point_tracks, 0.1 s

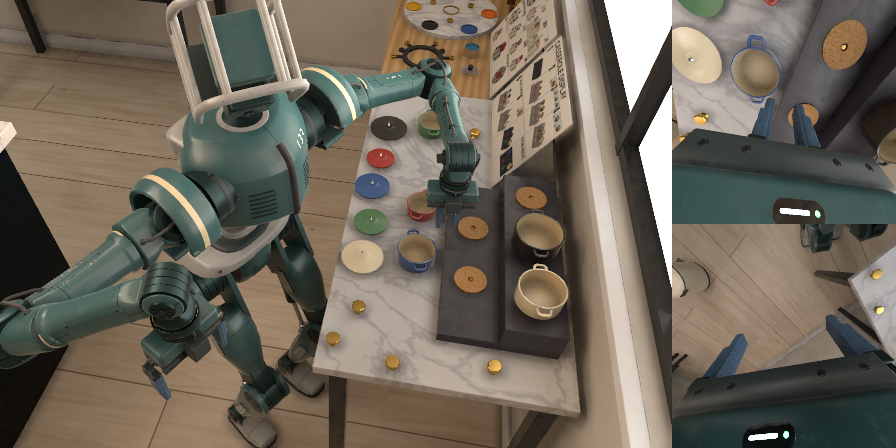R -230 226 952, -1 66 75, 63 -58 52, 110. L 265 -5 1417, 0 66 75, 100 3 -3, 26. Base. Camera 1216, 1 -66 -75
0: (178.0, 323.6, 0.862)
1: (160.7, 392.6, 0.919)
2: (221.5, 335.8, 0.986)
10: (452.5, 185.7, 1.327)
11: (454.9, 221.4, 1.416)
12: (435.6, 220.8, 1.418)
base: (0.000, 0.000, 0.000)

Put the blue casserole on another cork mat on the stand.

0: (178.0, 323.8, 0.862)
1: (160.8, 392.8, 0.918)
2: (221.6, 336.0, 0.986)
10: (434.8, 190.5, 1.340)
11: (437.8, 225.4, 1.430)
12: (418.7, 225.2, 1.430)
